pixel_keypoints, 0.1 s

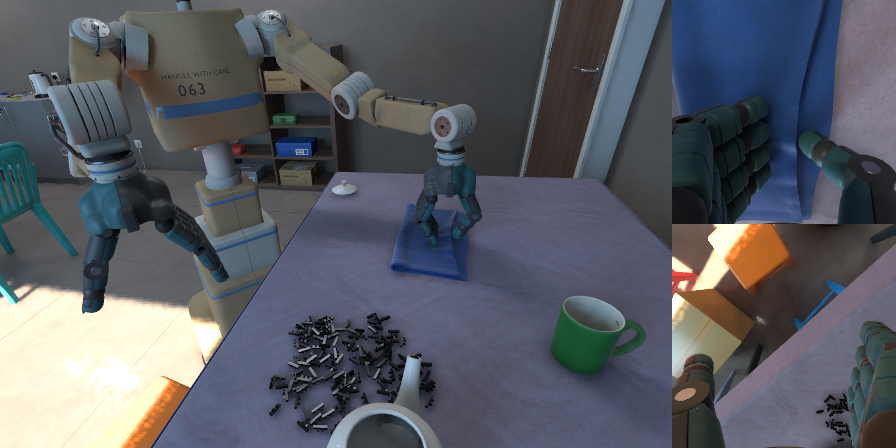R -298 87 576, 6 87 49, 86 -30 42, 156, tips 0 -96 181, 43 93 184, 14 93 184, -14 93 184, -43 93 184. L 277 14 876, 9 88 48, 97 4 -25, 33, tips 0 31 181, 43 -28 183, 14 -28 183, -14 -28 183, -43 -28 183. Camera 490, -7 -87 -49

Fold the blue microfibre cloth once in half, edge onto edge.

R296481500 L609442503616509504597507501t500495500i500504500m500504500r500504500l500504500
